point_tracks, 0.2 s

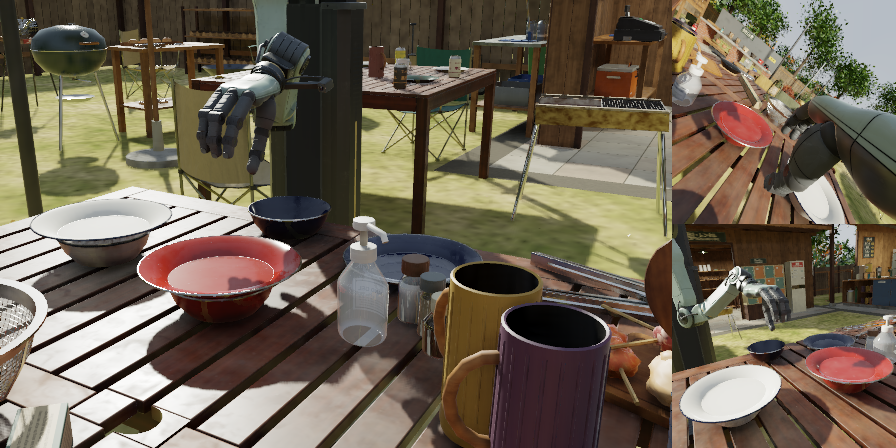R -160 -113 1130, -19 97 -12, -34 -18 -92, 78, tips 20 7 149, 27 104 150, 5 104 150, -16 105 145. Camera 421, 0 -95 -31
0: (253.5, 86.3, 1.144)
1: (252.0, 162.7, 1.175)
2: (224.0, 146.4, 1.084)
3: (0.020, 0.007, 0.149)
4: (0.027, 0.104, 0.150)
5: (0.005, 0.104, 0.150)
6: (-0.016, 0.105, 0.145)

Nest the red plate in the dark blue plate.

0: (266.6, 106.3, 1.126)
1: (259.4, 182.4, 1.134)
2: (239.5, 164.7, 1.061)
3: (0.020, 0.017, 0.149)
4: (0.027, 0.093, 0.150)
5: (0.005, 0.093, 0.150)
6: (-0.016, 0.094, 0.145)
